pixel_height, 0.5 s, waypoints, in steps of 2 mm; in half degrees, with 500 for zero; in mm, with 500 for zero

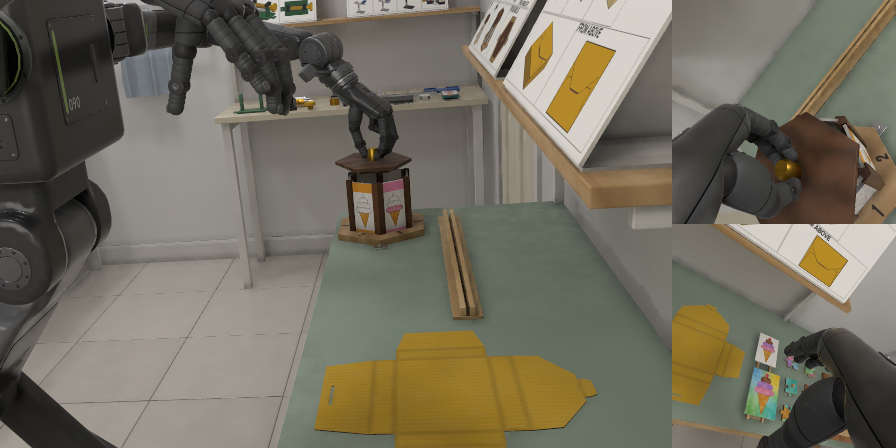R -112 96 700, 0 100 0, 94 0 -33, 96, tips 15 -12 123, 21 106 124, 4 106 125, -13 107 122, -28 104 102. L 44 320 1416, -2 100 2, -91 -3 42, 15, tips 15 -32 124, 24 -61 125, 6 -62 125, -10 -42 56, -22 -42 51. Camera 1259, -3 31 95, 100 9 0

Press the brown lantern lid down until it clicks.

R228100581500500500500 L374153468498464499486t500489497i499506498m500508497r500500500l501500500
